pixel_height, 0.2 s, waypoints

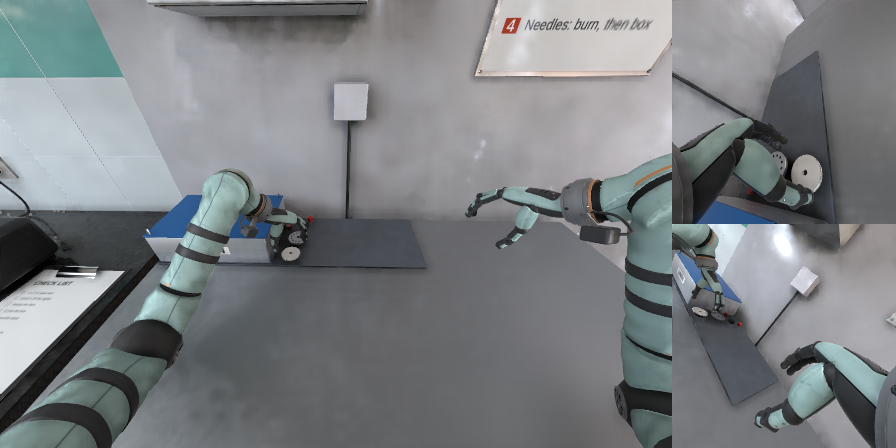R 279 259 328, -26 94 21, -39 -30 87, 62, tips 13 2 105, 18 77 105, 3 77 105. L -119 385 426, 0 100 0, -81 0 -58, 64, tips 13 -1 104, 18 -78 105, 4 -77 105. Base. Head 1 27. Camera 447, 0 61 79, 100 0 0

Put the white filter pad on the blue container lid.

R486226187500500500501m500501500 L290245051500500500499t500501500i500500500m500500500 E501500
